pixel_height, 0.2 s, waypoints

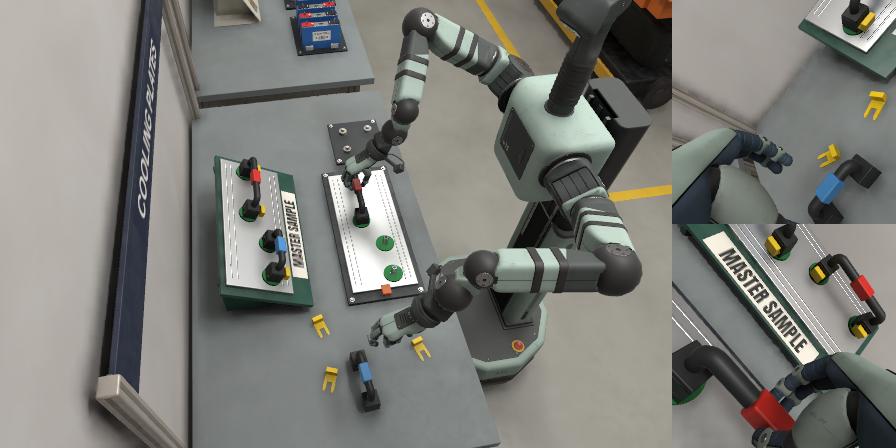R 64 1102 973, 0 100 0, -99 0 -17, 21, tips 12 21 105, 20 55 105, 5 55 106, -8 37 47. L 123 998 457, 1 100 0, 98 -1 19, 60, tips 13 -2 104, 20 -73 105, 5 -77 105, -8 -34 56. Base. Camera 1199, 0 80 60, 100 0 0

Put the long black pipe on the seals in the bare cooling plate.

R356183102500500500507t500495500i500505500m500506500r500500501 L378348162500496501481t500489500i500508500m500512500r500500500 B500500500
